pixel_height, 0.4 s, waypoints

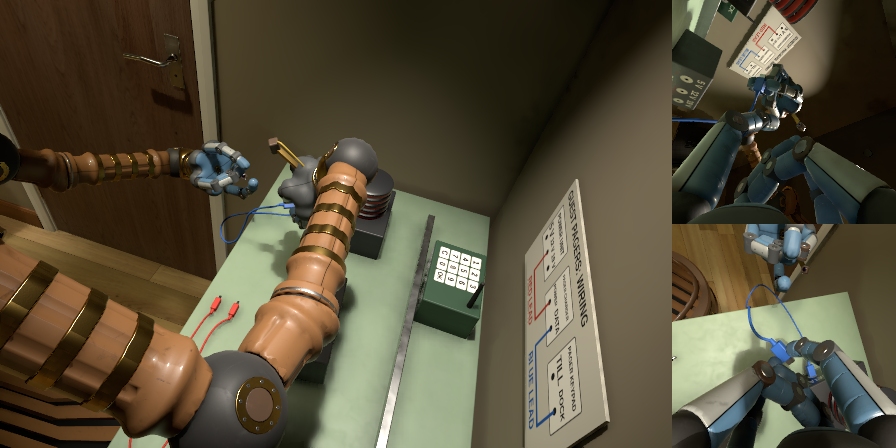R -2 672 700, -30 81 50, 93 14 33, 0, tips 0 36 115, 16 1 180, 0 -7 139, -17 0 181. L -112 671 777, 71 -42 -56, 57 -11 81, 0, tips 0 -35 115, 22 0 179, 0 7 139, -23 0 179. Base. Camera 832, 9 72 69, 99 -13 0

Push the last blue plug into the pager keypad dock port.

R297192183543484496500t500499507i492500496m500493491r507500497 L251176162500500500500t500501505i500500500m500507491r500500499 B500500500
